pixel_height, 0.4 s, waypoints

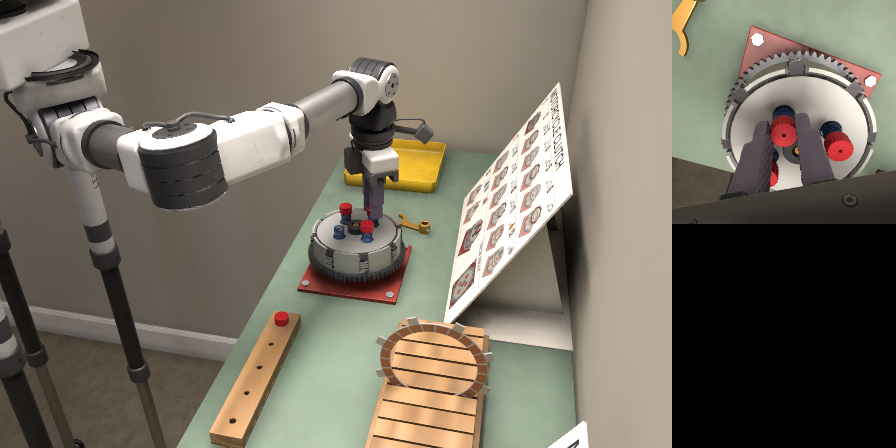R 46 568 964, 0 100 0, 31 0 -95, 20. Base. Camera 685, -2 53 85, 100 3 0

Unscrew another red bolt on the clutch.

R372207117500390500480 B500500500
